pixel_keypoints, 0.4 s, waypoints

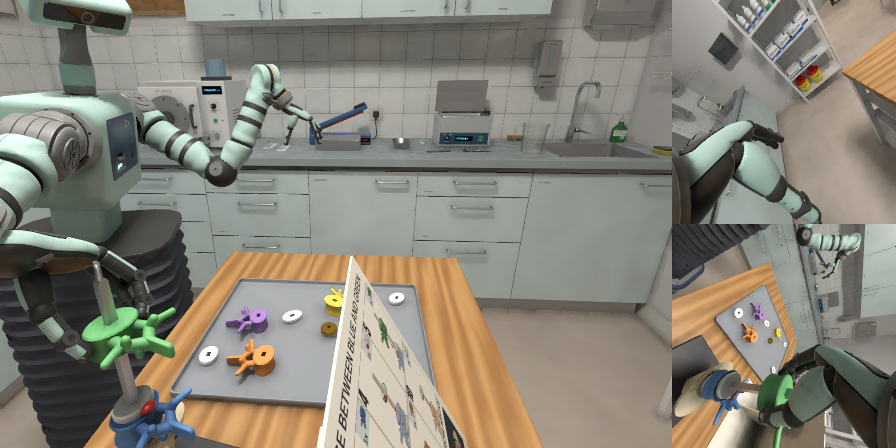R -207 96 350, 48 86 17, 32 -35 88, 43, tips 13 11 105, 17 67 105, 4 66 105. L -99 -247 1147, 1 93 37, -98 8 -17, 81, tips 13 10 103, 18 -89 104, 3 -90 105. Base. Camera 1305, -1 -93 -37

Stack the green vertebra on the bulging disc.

R197503509254694529297647490t501513498i500490498m500494499 L464313500 B500500500
